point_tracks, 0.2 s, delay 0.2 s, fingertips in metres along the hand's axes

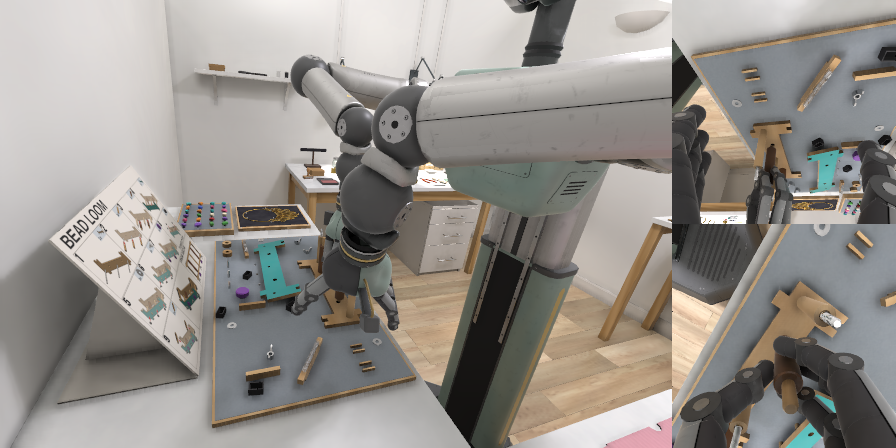R 14 109 714, -10 95 30, -53 20 -82, 17, tips 0 -16 144, 23 1 145, 0 19 147, -23 -1 145. L 16 133 506, -12 69 71, -99 -5 -11, 126, tips 0 76 145, 23 -74 147, 0 -74 147, -23 -74 147. Camera 456, 9 -93 -37
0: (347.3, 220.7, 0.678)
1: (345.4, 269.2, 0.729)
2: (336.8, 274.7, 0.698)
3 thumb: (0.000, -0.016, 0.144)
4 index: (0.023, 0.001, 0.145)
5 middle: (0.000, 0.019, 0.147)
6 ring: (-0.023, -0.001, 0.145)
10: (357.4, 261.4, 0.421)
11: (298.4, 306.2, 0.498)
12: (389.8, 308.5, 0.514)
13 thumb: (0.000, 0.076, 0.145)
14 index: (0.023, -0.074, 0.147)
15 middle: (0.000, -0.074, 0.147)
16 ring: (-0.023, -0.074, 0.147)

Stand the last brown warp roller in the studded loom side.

0: (346.3, 221.9, 0.677)
1: (343.1, 271.2, 0.723)
2: (337.9, 274.6, 0.705)
3 thumb: (0.000, -0.011, 0.142)
5 middle: (0.000, 0.011, 0.144)
6 ring: (-0.023, -0.002, 0.145)
10: (357.3, 261.3, 0.421)
11: (298.4, 306.2, 0.498)
12: (389.8, 308.5, 0.514)
